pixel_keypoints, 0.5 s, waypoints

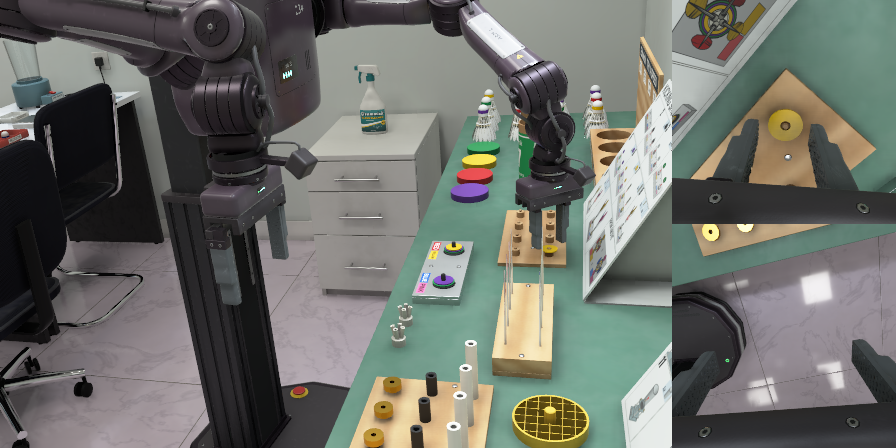R -97 57 891, 11 92 39, -40 40 -83, 110. L 387 26 1331, 11 92 39, -93 23 -28, 41. Camera 618, -11 -92 -38

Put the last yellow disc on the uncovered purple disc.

R405430500 L711439501
